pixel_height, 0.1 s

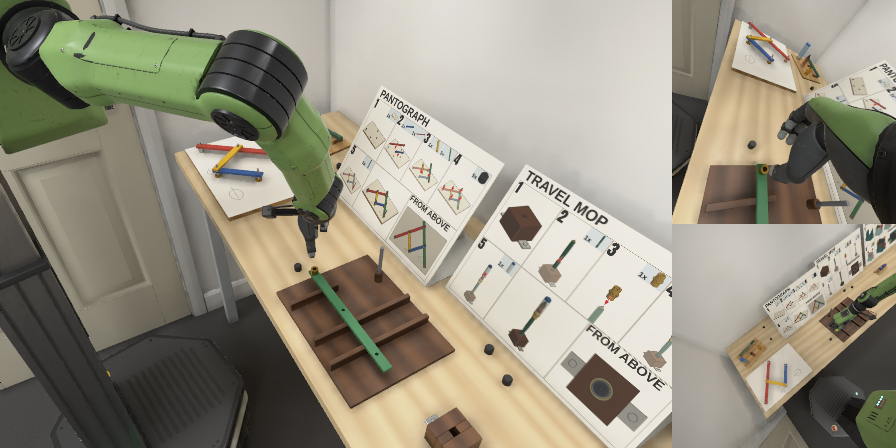R -51 640 716, 0 100 0, -6 0 100, 40, tips 15 19 124, 24 74 125, 7 74 125, -10 40 66. Base. Camera 755, 0 64 77, 100 0 0

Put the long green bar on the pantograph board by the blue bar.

R312246108500511500500t500500500i500500500m500500500r500500500 B500500500
